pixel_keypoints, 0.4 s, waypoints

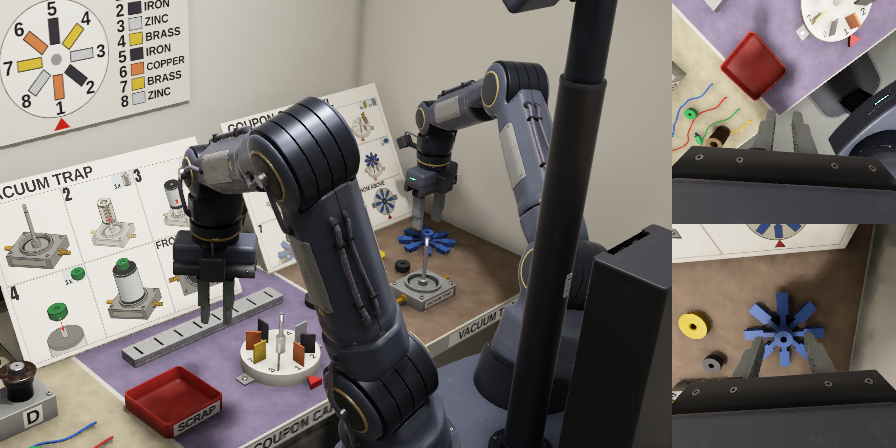R 188 -9 1988, -5 89 45, 71 -28 64, 50. L -169 127 1364, -5 89 45, 100 5 1, 20. Base. Camera 930, 5 -89 -45

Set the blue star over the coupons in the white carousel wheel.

R594412500577499500599485500 L348540462364656463335654463 B500500500
